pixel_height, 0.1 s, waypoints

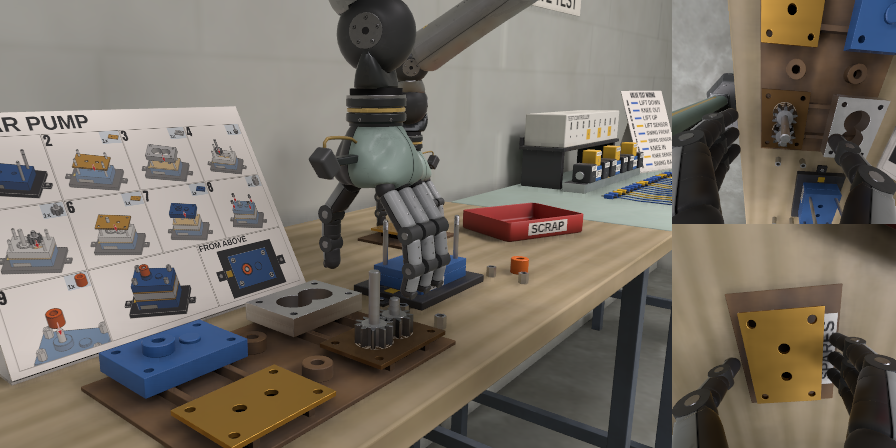R 137 257 1178, 0 100 0, 74 0 -67, 102, tips 0 -61 145, 23 59 147, 0 59 147, -23 59 147. L 40 178 614, 0 100 1, -74 0 67, 103, tips 0 61 145, 23 -59 147, 0 -60 147, -23 -60 147. Base. Camera 287, 0 21 98, 100 1 0

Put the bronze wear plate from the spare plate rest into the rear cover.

R405222030499499500501t500500500i500500500m500500500r500500500 L374265107500501500501t500499500i500500500m500500500r500500500 B500500500
